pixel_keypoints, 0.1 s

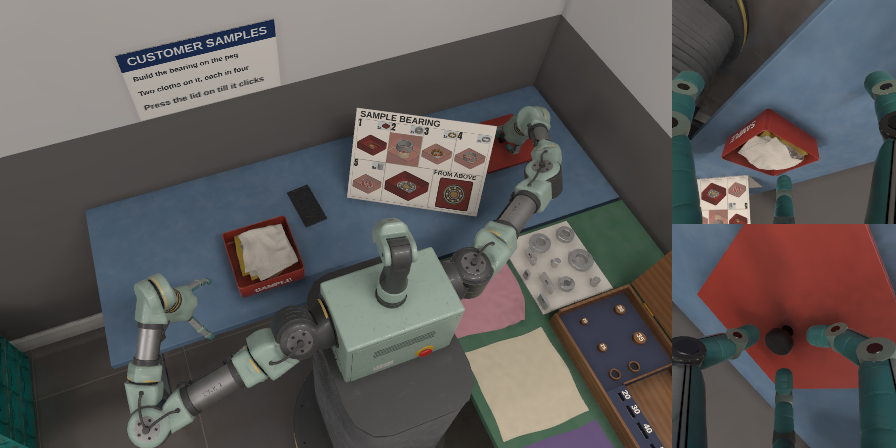R 579 -293 1972, -4 8 100, -73 68 -8, 47, tips 0 -33 146, 27 16 146, -27 15 146. L -369 224 1508, 13 29 95, -98 15 10, 142, tips 0 82 147, 71 -41 147, -71 -41 147. Base. Camera 1560, 1 -54 -84

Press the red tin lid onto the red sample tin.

R680356504676359504659380504t500500501i501500501m499500501 L340616500t500500500i499500500m501500500 B500500500
